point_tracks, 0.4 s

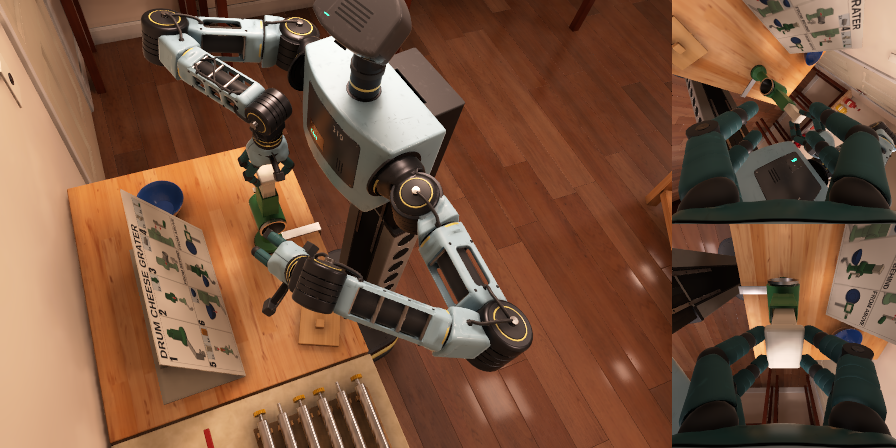R -156 -115 1214, -13 43 89, -92 27 -27, 33, tips 19 -24 130, 19 26 131, -19 25 131, -19 -25 130. L -106 57 1012, -37 -16 92, -72 -57 -39, 53, tips 18 34 131, 19 -35 131, -19 -34 131, -19 34 131. Base. Camera 1301, 8 -52 -85
0: (266.4, 141.1, 1.107)
1: (276.6, 168.4, 1.222)
2: (253.6, 174.3, 1.207)
3: (0.019, -0.024, 0.130)
4: (0.019, 0.026, 0.131)
5: (-0.019, 0.025, 0.131)
6: (-0.019, -0.025, 0.130)
10: (297.8, 268.8, 0.902)
11: (262.9, 242.7, 0.998)
12: (292.7, 264.2, 1.026)
13: (0.018, 0.034, 0.131)
14: (0.019, -0.035, 0.131)
15: (-0.019, -0.034, 0.131)
16: (-0.019, 0.034, 0.131)
base: (0.000, 0.000, 0.000)

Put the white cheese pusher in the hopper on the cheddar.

0: (266.4, 141.0, 1.107)
1: (276.8, 168.3, 1.221)
2: (253.5, 174.3, 1.207)
3: (0.019, -0.026, 0.130)
4: (0.019, 0.028, 0.131)
5: (-0.019, 0.027, 0.131)
6: (-0.019, -0.027, 0.130)
10: (297.7, 268.9, 0.902)
11: (262.9, 242.8, 0.998)
12: (292.7, 264.3, 1.026)
15: (-0.019, -0.035, 0.131)
